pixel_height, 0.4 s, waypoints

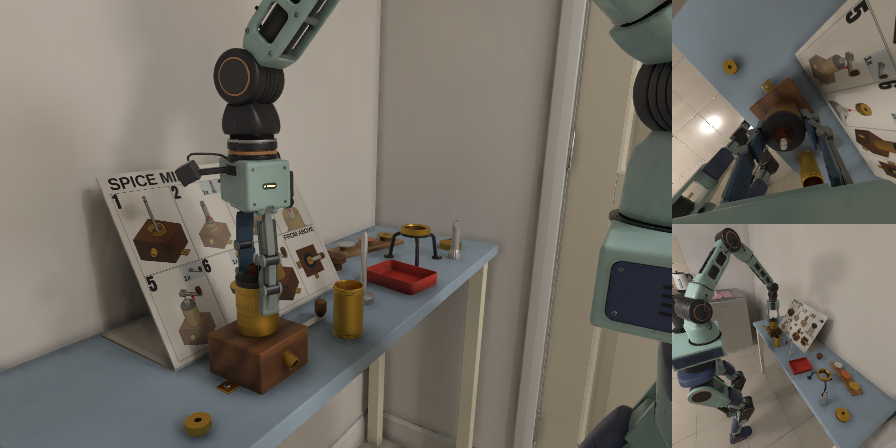R -106 239 602, 0 100 0, -55 0 84, 57. Base. Camera 357, 0 23 97, 100 -1 0

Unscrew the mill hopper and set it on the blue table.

R257290118500401500491 B500500500
